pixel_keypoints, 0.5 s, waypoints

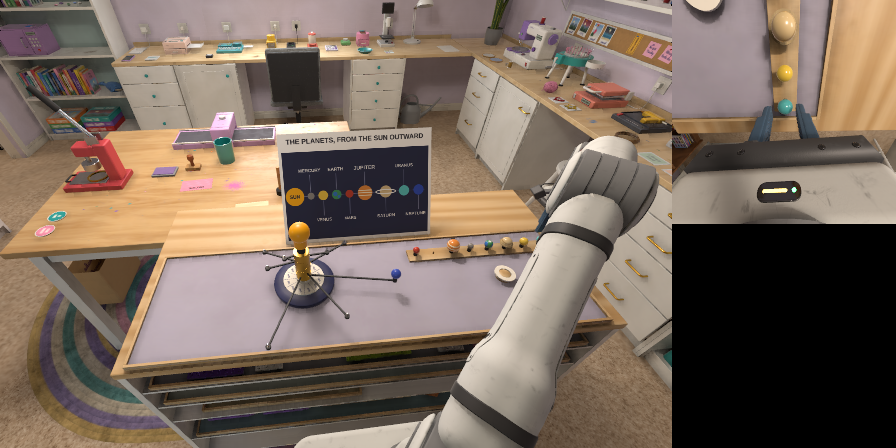R 562 26 855, 0 74 67, -17 -66 73, 33. Base. Camera 658, 0 -74 -67

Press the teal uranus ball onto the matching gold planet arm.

R725470521712533515697509522 B500500500
